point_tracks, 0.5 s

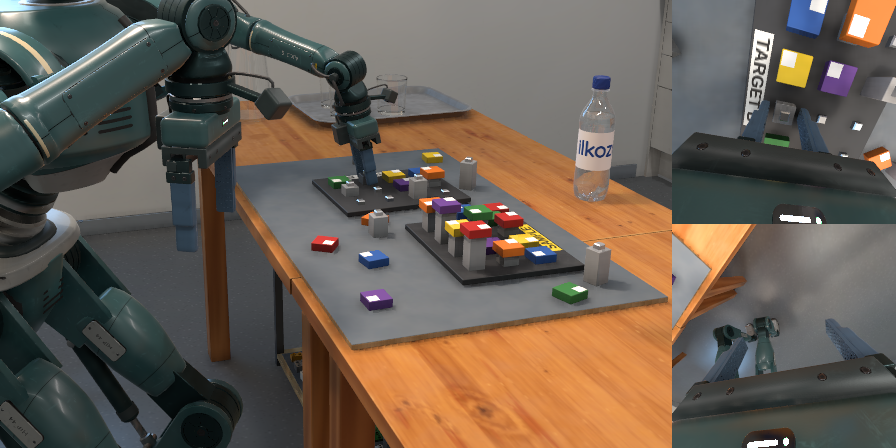R -136 -5 967, 0 94 35, -21 34 -92, 110. L 59 -95 1766, 20 89 41, 33 33 -88, 40. Base. Camera 1308, 0 -94 -35
0: (200.8, 106.5, 0.925)
1: (226.2, 198.4, 1.027)
2: (184.4, 240.2, 0.908)
10: (353.8, 114.9, 1.717)
11: (371.4, 177.9, 1.739)
12: (360.1, 169.2, 1.792)
base: (0.000, 0.000, 0.000)

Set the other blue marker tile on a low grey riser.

10: (353.7, 112.5, 1.716)
11: (370.6, 175.0, 1.741)
12: (360.7, 167.4, 1.788)
